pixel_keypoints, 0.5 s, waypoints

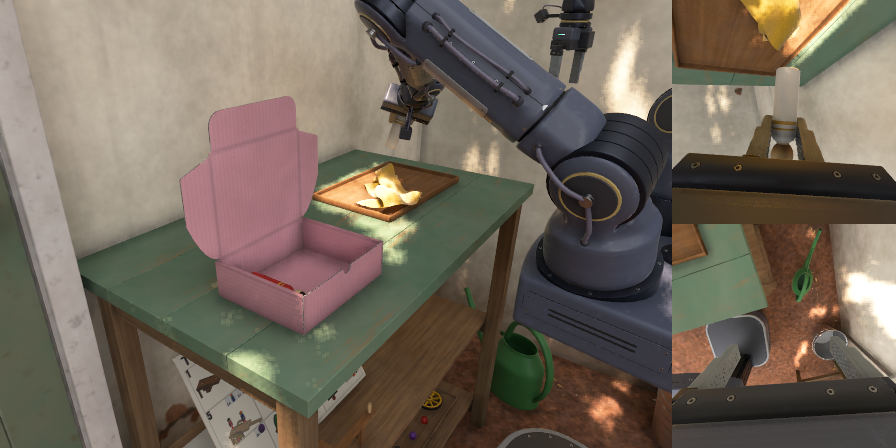R 556 -350 1190, 0 91 41, 73 -28 63, 110. L 152 -246 1155, -7 16 98, -95 -32 -2, 27. Base. Camera 427, 0 -91 -41

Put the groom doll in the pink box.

R735206500713289500736281500 L574301383560346395573364383 B500500500
